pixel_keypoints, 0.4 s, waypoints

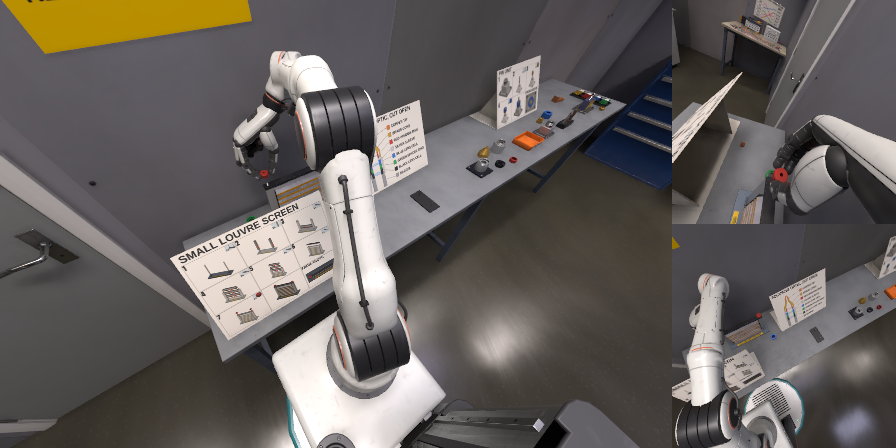R -232 -168 776, 6 71 71, -96 23 -16, 19, tips 21 45 176, 34 84 178, 9 86 178, -14 61 79, -31 60 72. Base. Head -34 52. Camera 778, 0 -62 -79

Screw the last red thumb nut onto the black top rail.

R416366501431418500424422502t501513496i499494498m499494497r500500500l501500500 B500500500
